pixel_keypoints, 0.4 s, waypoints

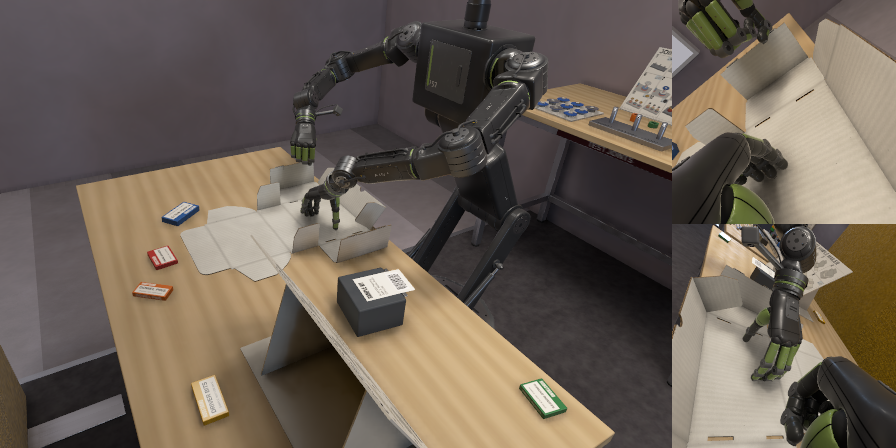R -84 -171 1456, -3 94 34, 2 34 -94, 6, tips 16 16 107, 20 31 83, 6 43 74, -10 40 66, -22 39 59. L -34 -18 1361, -4 84 54, 63 44 -64, 80, tips 15 3 124, 22 -93 126, 4 -91 124, -12 -95 122, -28 -95 107. Base. Camera 729, 3 -85 -53

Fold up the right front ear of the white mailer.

R492354532490408536486412532t500499499i500500500m500500500r500500500l500500500 L491444507499508508480487504t500497501i500499500m499498501r500500500l500500499 B500500500
